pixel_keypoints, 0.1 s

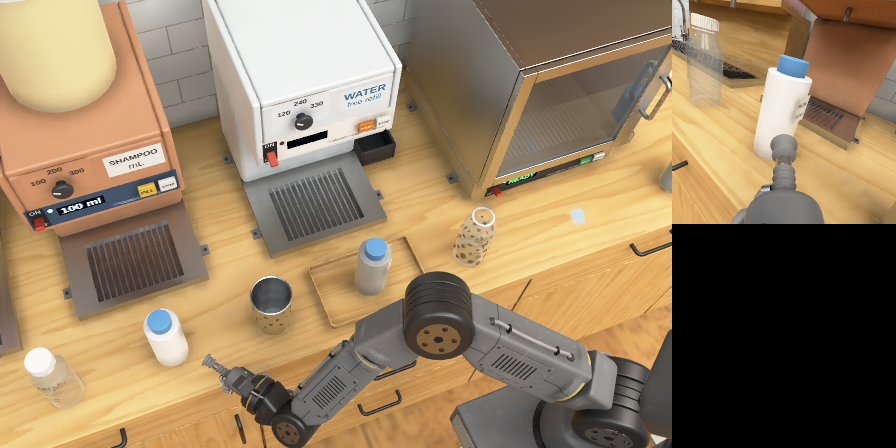R -231 242 1285, -84 -48 24, 49 -87 -1, 40. Base. Camera 1319, 4 -51 -86

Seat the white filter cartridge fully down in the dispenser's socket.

R416751504354718505370675504 B500500500
